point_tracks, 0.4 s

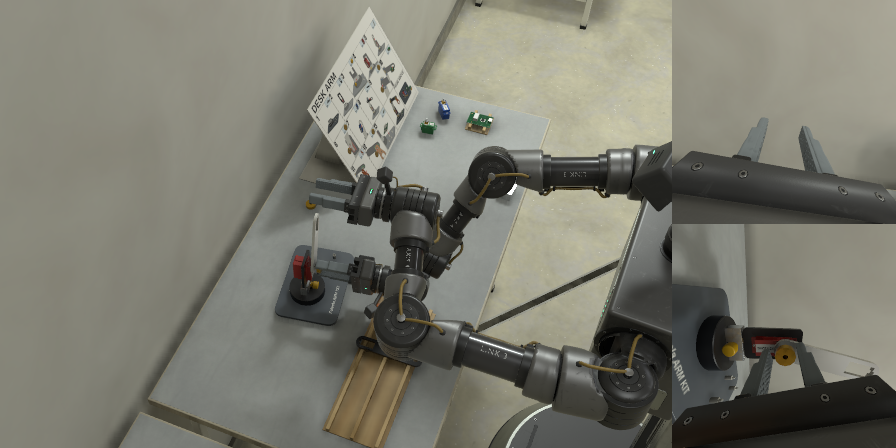R -31 101 1891, -97 -18 15, -7 -39 -92, 34. L -35 -66 1686, -97 -19 15, 23 -59 78, 44. Base. Camera 1657, -3 -62 -78
0: (373.1, 277.7, 1.873)
1: (322.2, 271.6, 1.916)
2: (320.2, 263.3, 1.866)
10: (375.7, 201.4, 1.668)
11: (321.5, 181.6, 1.710)
12: (313.6, 199.2, 1.661)
base: (0.000, 0.000, 0.000)

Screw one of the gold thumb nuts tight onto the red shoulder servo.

0: (372.8, 278.0, 1.873)
1: (321.6, 267.6, 1.901)
2: (320.2, 267.5, 1.881)
10: (375.9, 201.5, 1.668)
11: (321.6, 181.7, 1.710)
12: (313.7, 199.3, 1.661)
